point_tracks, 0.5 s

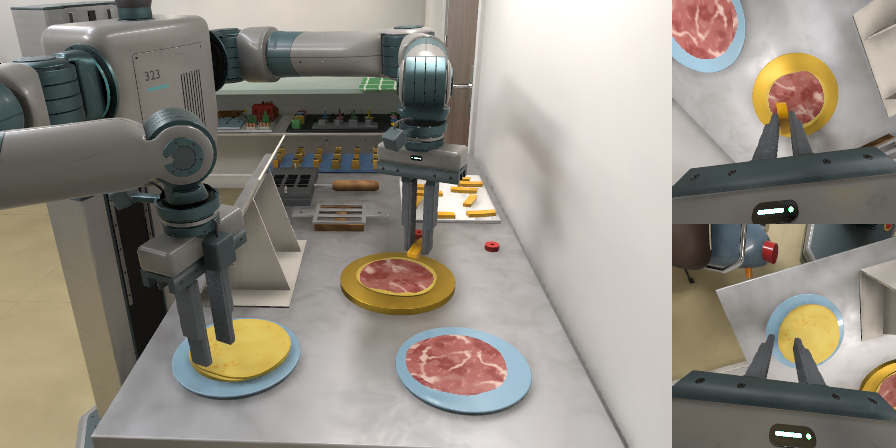R -154 150 707, 5 89 44, 46 -41 79, 36. L 134 31 916, 2 91 41, -89 -17 43, 18. Camera 478, -2 -91 -41
0: (197.4, 259.9, 0.654)
1: (197.8, 356.3, 0.685)
2: (225.9, 330.4, 0.729)
10: (420.2, 172.3, 0.866)
11: (406.3, 240.1, 0.924)
12: (428.6, 244.5, 0.908)

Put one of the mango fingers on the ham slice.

0: (197.9, 259.4, 0.654)
1: (198.2, 355.7, 0.685)
2: (226.3, 329.9, 0.729)
10: (417.0, 192.9, 0.865)
11: (404.5, 260.3, 0.921)
12: (424.8, 264.4, 0.906)
